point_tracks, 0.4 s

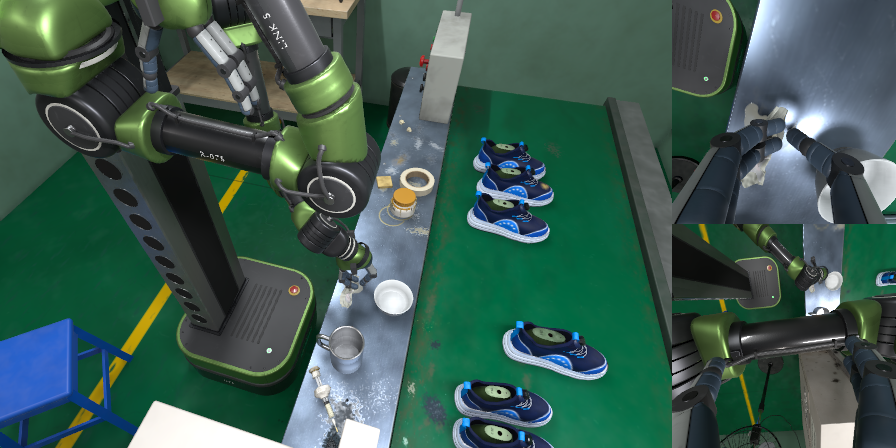R -182 -176 518, 1 64 77, 96 21 -19, 126, tips 0 -75 146, 12 74 147, -12 74 147. L 61 157 1061, 14 64 76, 99 -7 -12, 2, tips 0 11 145, 12 -7 146, -12 -8 145. Camera 1680, -1 -64 -77
0: (166.5, -10.1, 0.426)
1: (149.5, 81.7, 0.532)
2: (248.0, 97.9, 0.504)
3: (0.000, -0.075, 0.146)
4: (0.012, 0.074, 0.147)
5: (-0.012, 0.074, 0.147)
10: (352.7, 255.5, 0.970)
11: (361.4, 280.6, 1.060)
12: (353.3, 281.0, 1.062)
13: (0.000, 0.011, 0.145)
14: (0.012, -0.007, 0.146)
15: (-0.012, -0.008, 0.145)

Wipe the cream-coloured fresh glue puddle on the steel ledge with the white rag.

0: (166.5, -9.6, 0.426)
1: (149.5, 82.2, 0.531)
2: (248.0, 98.4, 0.503)
10: (345.6, 267.6, 0.953)
11: (355.9, 292.0, 1.043)
12: (345.7, 292.5, 1.046)
13: (0.000, 0.011, 0.146)
14: (0.012, -0.014, 0.148)
15: (-0.012, -0.013, 0.148)
